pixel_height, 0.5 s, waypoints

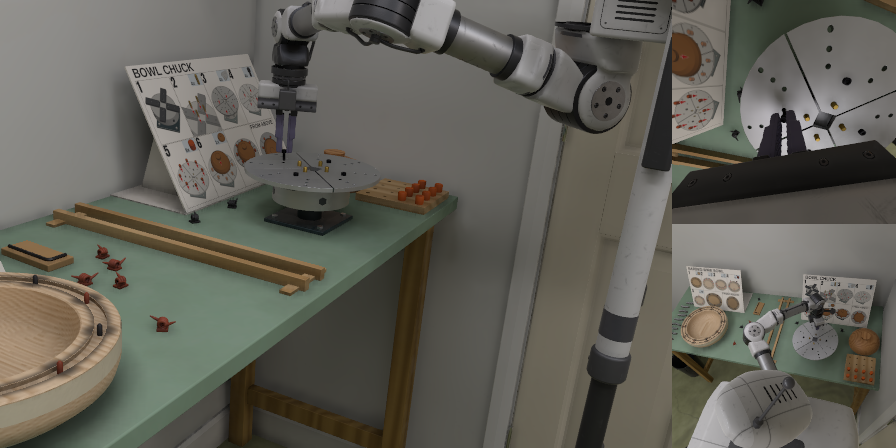R -74 330 1420, -1 100 -1, 100 1 4, 9. Base. Camera 468, 3 32 95, 100 -8 0

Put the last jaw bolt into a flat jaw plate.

R283149130500500500491
